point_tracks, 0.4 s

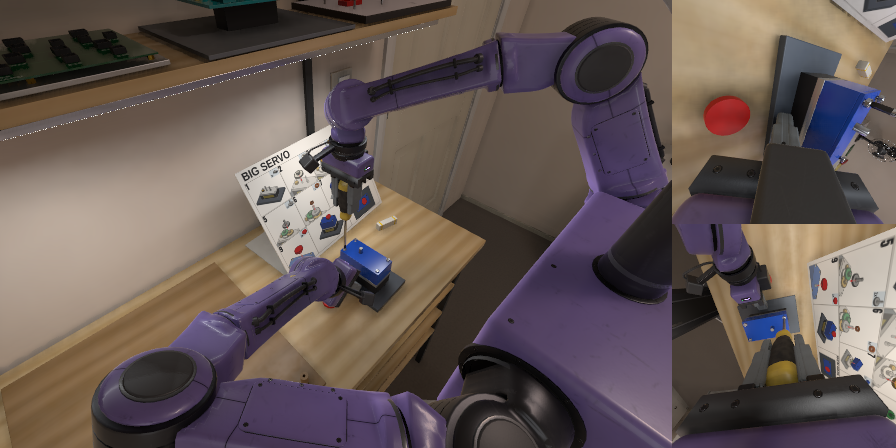R 22 -45 670, 0 73 68, -74 -46 49, 30. L 44 152 768, 42 24 87, 52 -85 -1, 0. Base. Camera 1523, 1 -73 -68
0: (346.5, 152.4, 0.589)
1: (354.0, 206.9, 0.658)
2: (336.4, 197.1, 0.682)
10: (332.2, 280.8, 0.663)
11: (355.1, 281.4, 0.768)
12: (350.8, 288.3, 0.768)
base: (0.000, 0.000, 0.000)

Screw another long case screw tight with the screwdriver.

0: (347.1, 148.7, 0.585)
1: (354.6, 198.5, 0.668)
2: (335.8, 199.6, 0.664)
10: (332.2, 281.6, 0.666)
11: (355.0, 282.4, 0.771)
12: (350.7, 289.2, 0.771)
